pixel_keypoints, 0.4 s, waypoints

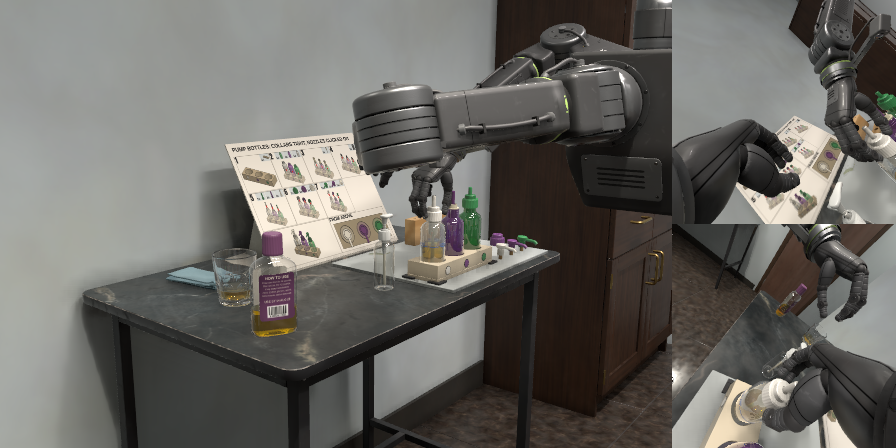R 193 -26 1377, 1 98 21, -84 13 -53, 42, tips 13 12 104, 20 67 105, 5 67 105, -8 34 54, -18 33 48. L 84 -88 1289, -7 62 78, 9 78 -62, 14, tips 13 -26 105, 17 -53 105, 4 -53 106, -11 -53 102, -23 -55 92. Base. Camera 397, -1 -98 -20

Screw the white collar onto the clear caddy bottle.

R598389501600475507593483494t500500500i500500500r500500501l500500501 L553357500546438500543418500t500500500i500500500m500500500l500500500 B500500500
